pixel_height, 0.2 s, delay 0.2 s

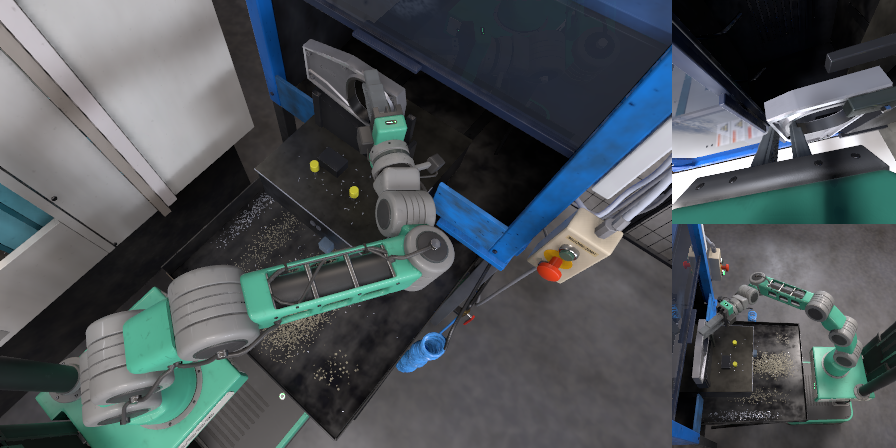R 47 562 530, -17 -3 98, -5 100 2, 19. Camera 1059, -3 91 41, 100 3 0

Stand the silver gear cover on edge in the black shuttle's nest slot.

R374087492500500501481
